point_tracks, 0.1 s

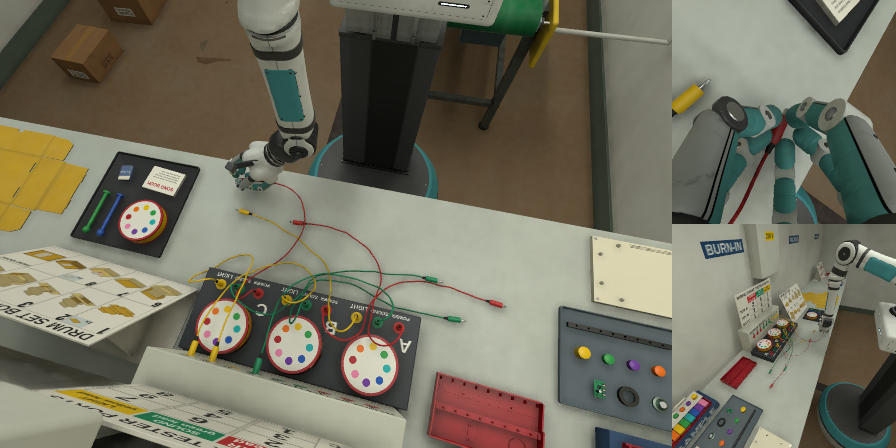R -240 -122 902, -66 23 71, 32 -77 55, 17, tips 0 -16 147, 15 -5 146, 9 13 147, -10 15 147, -17 -6 148. Base. Camera 819, -6 -39 -92
0: (266.5, 158.9, 0.817)
1: (239.0, 180.9, 0.892)
2: (245.6, 170.9, 0.912)
3: (0.000, -0.016, 0.147)
4: (0.015, -0.005, 0.146)
5: (0.009, 0.013, 0.147)
6: (-0.010, 0.015, 0.147)
7: (-0.017, -0.006, 0.148)
base: (0.000, 0.000, 0.000)

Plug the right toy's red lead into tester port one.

0: (265.4, 155.6, 0.807)
1: (237.8, 178.4, 0.883)
2: (243.9, 168.8, 0.902)
4: (0.016, -0.005, 0.147)
5: (0.010, 0.012, 0.147)
6: (-0.011, 0.008, 0.145)
7: (-0.013, 0.000, 0.146)
